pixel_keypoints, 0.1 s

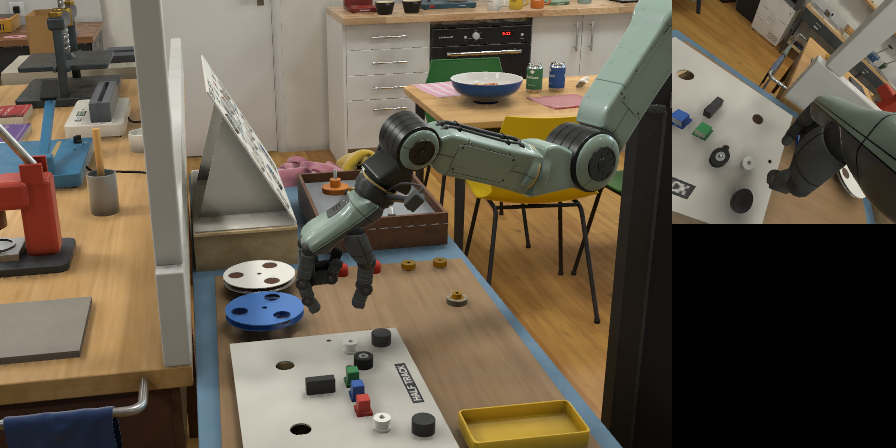R 0 114 1335, 7 93 35, -99 9 -6, 28, tips 19 23 148, 20 89 150, 7 52 90, -13 48 79. Base. Camera 656, -2 -94 -34

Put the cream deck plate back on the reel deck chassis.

R487522465508635466478640465t500500500i500500500m500500499r500501500 B500500500
